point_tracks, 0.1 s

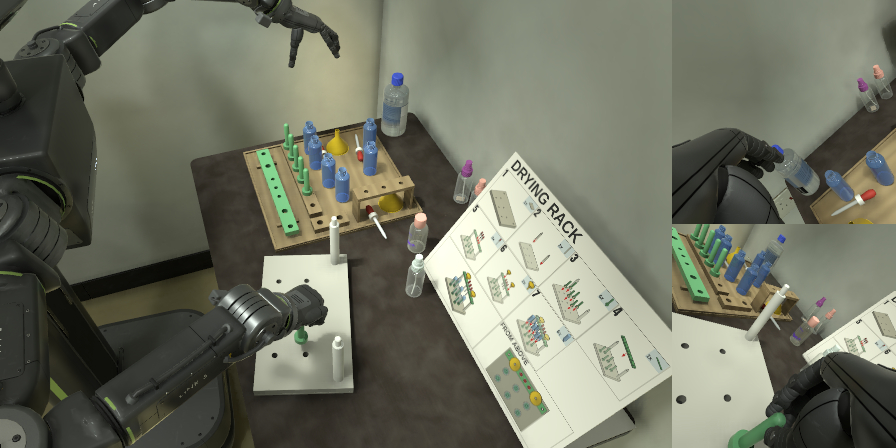R -59 160 875, 1 59 81, 65 -62 44, 3, tips 12 31 104, 21 49 106, 5 45 105, -8 36 47, -19 35 43. L -48 -357 1137, 13 71 70, -97 25 -7, 81, tips 13 10 103, 18 -89 104, 3 -90 105, -11 -90 102, -24 -88 86. Base. Camera 875, -1 -67 -75
0: (294.1, 283.7, 0.778)
1: (294.7, 324.6, 0.870)
2: (304.2, 315.0, 0.880)
3: (0.012, 0.031, 0.104)
4: (0.021, 0.049, 0.106)
5: (0.005, 0.045, 0.105)
6: (-0.008, 0.036, 0.047)
7: (-0.019, 0.035, 0.043)
10: (303.3, 1.4, 1.053)
11: (290.2, 62.4, 1.133)
12: (335.4, 51.8, 1.140)
13: (0.013, 0.010, 0.103)
14: (0.018, -0.089, 0.104)
15: (0.003, -0.090, 0.105)
16: (-0.011, -0.090, 0.102)
17: (-0.024, -0.088, 0.086)
base: (0.000, 0.000, 0.000)

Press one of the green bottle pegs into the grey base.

0: (296.4, 295.1, 0.772)
1: (297.4, 334.8, 0.864)
2: (305.7, 326.3, 0.873)
3: (0.015, 0.041, 0.101)
4: (0.018, 0.039, 0.102)
5: (0.005, 0.044, 0.105)
7: (-0.018, 0.035, 0.043)
10: (303.3, 1.4, 1.053)
11: (290.2, 62.3, 1.133)
12: (335.5, 51.7, 1.140)
